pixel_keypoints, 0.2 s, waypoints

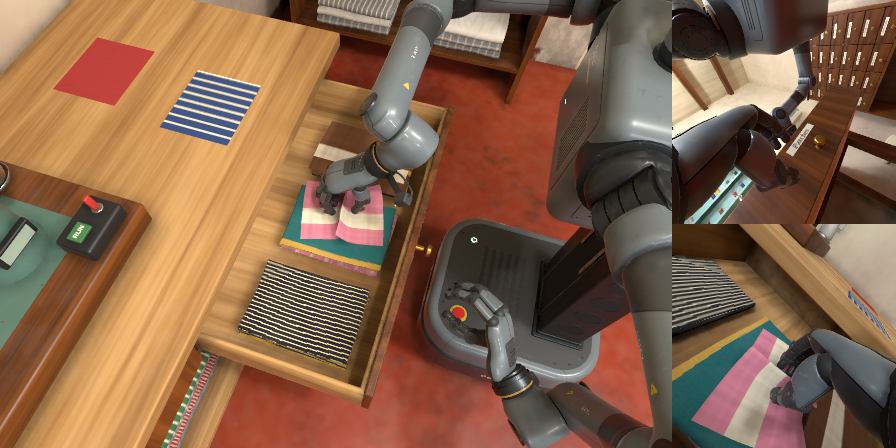R 16 -33 933, 0 50 87, -99 -9 6, 27, tips 17 25 123, 26 70 125, 6 68 125, -14 68 121. L 207 139 827, -73 -42 54, -19 88 43, 39, tips 17 -19 124, 26 -75 125, 6 -75 125, -15 -75 121. Camera 1491, 0 -49 -87

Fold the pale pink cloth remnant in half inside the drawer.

R507420502517475502496473502t500507499i500496500m500498500r500495500 L681674500611639502622594499t499501500i500500500m500500500r500500500
